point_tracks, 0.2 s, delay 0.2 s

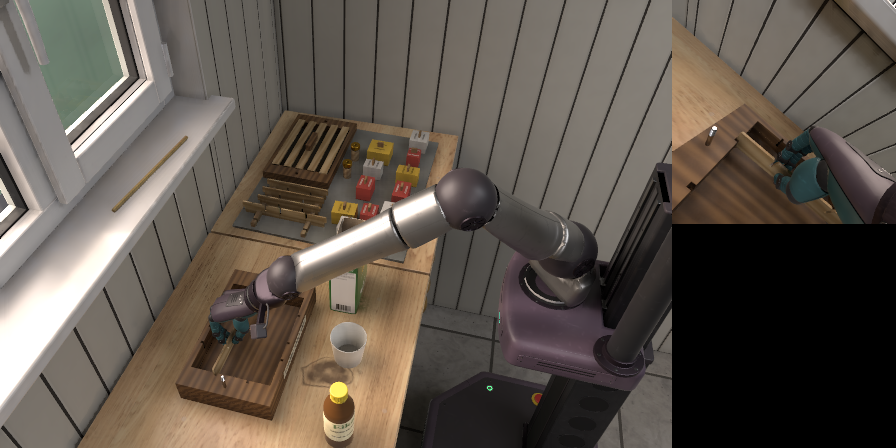R -218 237 1187, -8 72 69, -98 -17 7, 0, tips 14 37 124, 24 53 125, 6 50 125, -10 43 56, -22 42 51. Base. Camera 1052, -1 -72 -69
0: (226.3, 301.3, 1.104)
1: (234.0, 338.3, 1.187)
2: (224.6, 336.6, 1.188)
3: (0.014, 0.037, 0.124)
4: (0.024, 0.053, 0.125)
5: (0.006, 0.050, 0.125)
6: (-0.010, 0.043, 0.056)
7: (-0.022, 0.042, 0.051)
base: (0.000, 0.000, 0.000)

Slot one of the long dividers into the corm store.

0: (227.5, 302.1, 1.106)
1: (235.2, 339.1, 1.188)
2: (225.8, 337.3, 1.189)
3: (0.013, 0.049, 0.119)
4: (0.023, 0.050, 0.124)
5: (0.005, 0.044, 0.122)
6: (-0.010, 0.043, 0.055)
